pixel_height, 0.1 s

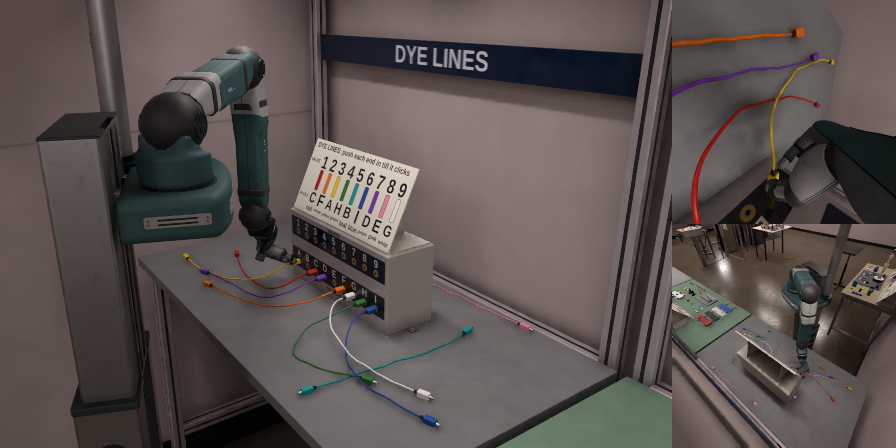R -139 671 1593, 69 63 34, -64 32 70, 10, tips 17 29 124, 15 65 125, 7 44 68. Base. Camera 737, 0 34 94, 100 1 0

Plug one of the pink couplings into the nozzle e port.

R280251094500496500501t499498500i500501500m500500504 B500500500
